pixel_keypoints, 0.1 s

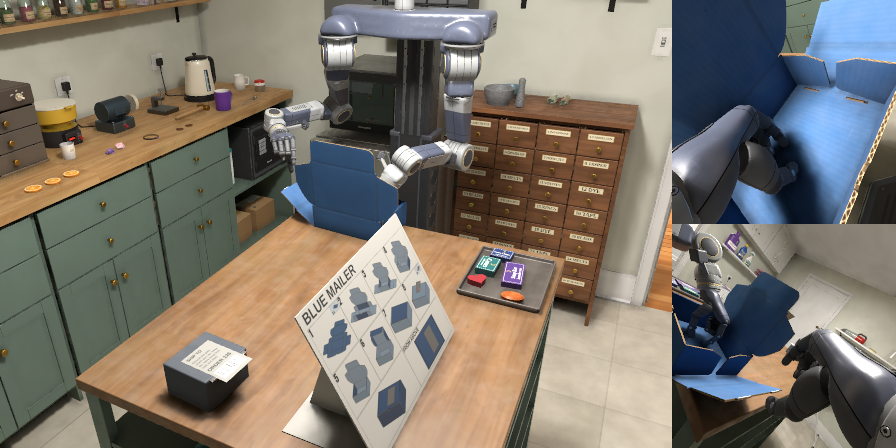R -141 -190 1865, 19 96 -21, 20 -25 -95, 31, tips 15 15 125, 15 79 125, 7 44 74, -10 41 66, -21 40 60. L 82 -5 1769, -6 79 61, 91 -20 35, 12, tips 16 -28 123, 16 -68 124, 6 -43 72, -10 -41 64, -21 -39 58. Base. Camera 1685, -2 -89 -45

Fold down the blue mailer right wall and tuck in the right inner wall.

R441362498450417497452409503t500500500i499500500r500500500l500500500 L529454504532499505521504504t499505501i499497501m500500500r500500500l500500500 B500500500
